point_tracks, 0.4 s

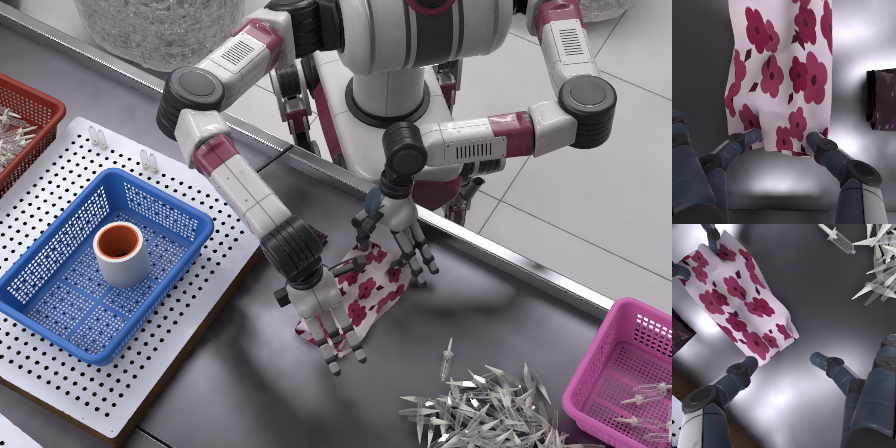R -17 155 1774, 21 52 83, 39 73 -56, 60, tips 0 -39 145, 23 103 129, 0 38 146, -23 102 129. L 81 53 1948, -15 77 62, -81 -46 38, 51, tips 0 35 145, 23 -102 129, 0 -33 146, -23 -101 131. Camera 1647, 0 -57 -82
0: (308.2, 281.8, 1.675)
1: (315.8, 297.5, 1.796)
2: (334.1, 334.9, 1.752)
3: (0.000, -0.039, 0.145)
4: (0.023, 0.103, 0.129)
5: (0.000, 0.038, 0.146)
6: (-0.023, 0.102, 0.129)
10: (391.2, 200.6, 1.874)
11: (363.4, 243.3, 1.962)
12: (395.2, 261.3, 1.935)
13: (0.000, 0.035, 0.145)
14: (0.023, -0.102, 0.129)
15: (0.000, -0.033, 0.146)
16: (-0.023, -0.101, 0.131)

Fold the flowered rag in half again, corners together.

0: (308.1, 282.4, 1.675)
1: (315.6, 297.8, 1.797)
2: (334.1, 335.5, 1.752)
3: (0.000, -0.040, 0.145)
6: (-0.023, 0.103, 0.129)
10: (393.5, 203.7, 1.875)
11: (350.1, 237.2, 1.976)
12: (414.0, 273.5, 1.922)
13: (0.000, 0.080, 0.140)
15: (0.000, -0.067, 0.147)
16: (-0.023, -0.103, 0.129)
